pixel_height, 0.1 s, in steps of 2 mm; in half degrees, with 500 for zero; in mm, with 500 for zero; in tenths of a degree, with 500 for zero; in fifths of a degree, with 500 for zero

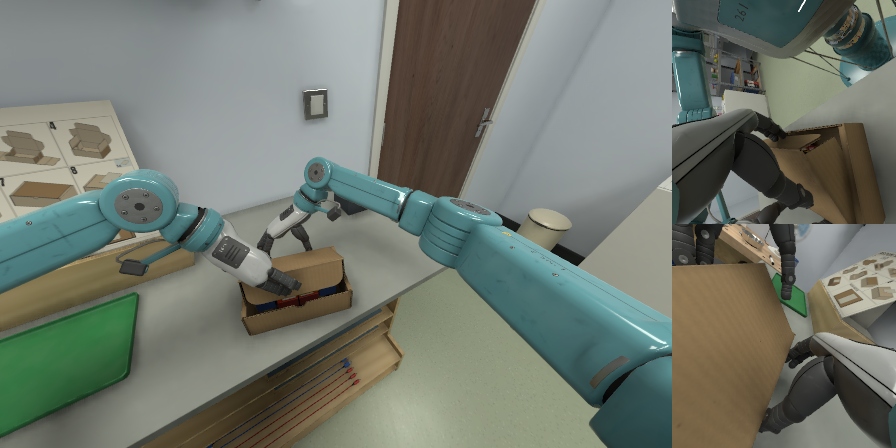R -118 412 388, 2 99 -10, -97 0 -24, 85, tips 14 -3 124, 20 97 125, 4 97 125. L -130 339 272, 10 86 50, -88 -17 45, 87, tips 15 3 124, 22 -96 126, 5 -102 124. Base. Head -15 38. Camera 1344, 0 62 78, 100 0 0

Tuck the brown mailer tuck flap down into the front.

R288256466500500500499t501500500i501500500m500500500 L266272501503498501496t500500499i500500500m500509501 B500500500
